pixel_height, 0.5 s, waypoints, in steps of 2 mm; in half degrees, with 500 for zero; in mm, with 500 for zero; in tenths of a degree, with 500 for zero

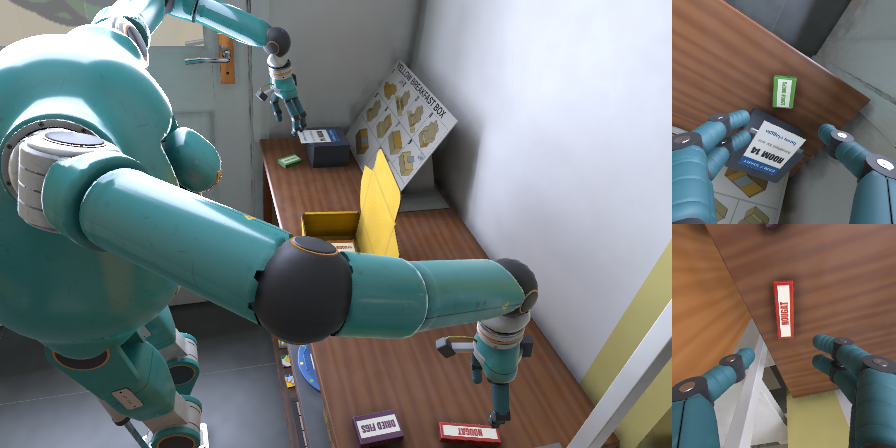R 289 653 441, 18 98 -1, 3 0 100, 58, tips 0 -38 145, 12 37 147, -12 37 147. L -84 639 1284, 14 98 11, -65 1 76, 69, tips 0 44 145, 12 -42 146, -12 -42 146. Base. Camera 1533, 5 61 79, 100 -8 0

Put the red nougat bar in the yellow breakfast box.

R469427392500500500500t500500500i500500500m500500500 L287122447t500500500i500499500m500500500 B500500500
